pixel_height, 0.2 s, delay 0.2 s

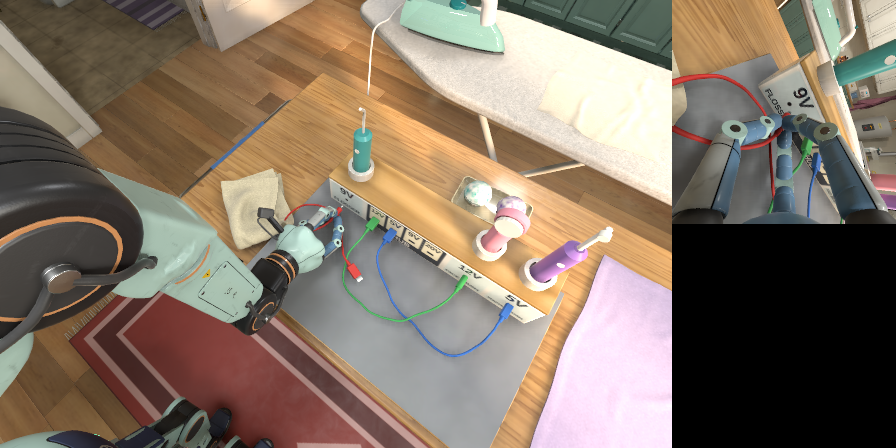R -28 598 319, 51 35 78, 82 -47 -33, 3, tips 0 -11 146, 5 2 145, -10 6 146. Base. Camera 661, -3 89 45, 100 3 0

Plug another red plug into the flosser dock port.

R335215068500500500506t501520488i487495492m522481480 B500500500
